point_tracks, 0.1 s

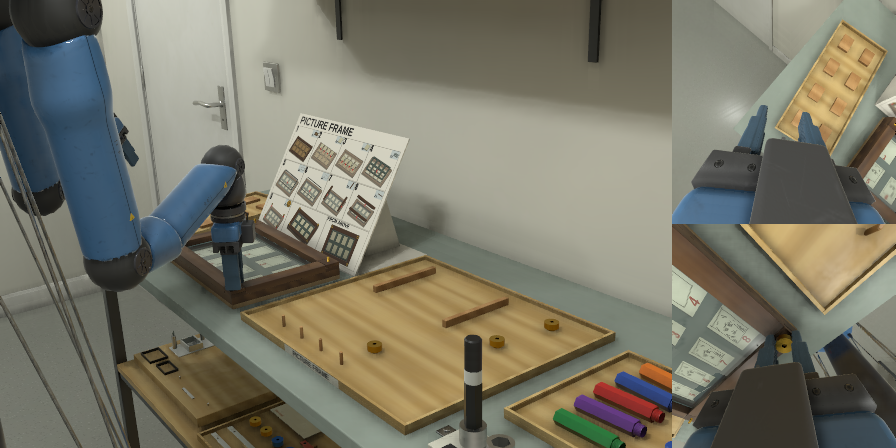R -192 106 1516, 5 94 32, -4 33 -94, 24. L -517 -159 1954, 29 61 74, 90 9 -43, 46. Base. Camera 1470, -5 -95 -31
0: (227.3, 219.0, 1.477)
1: (235.2, 274.6, 1.536)
2: (231.5, 283.7, 1.495)
10: (97.7, 123.2, 1.865)
11: (133.5, 158.4, 1.940)
12: (112.2, 156.8, 1.968)
base: (0.000, 0.000, 0.000)

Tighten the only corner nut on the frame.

0: (227.3, 219.0, 1.477)
1: (234.4, 277.1, 1.525)
2: (232.4, 281.2, 1.506)
10: (97.8, 123.2, 1.866)
11: (133.6, 158.5, 1.940)
12: (112.3, 156.8, 1.969)
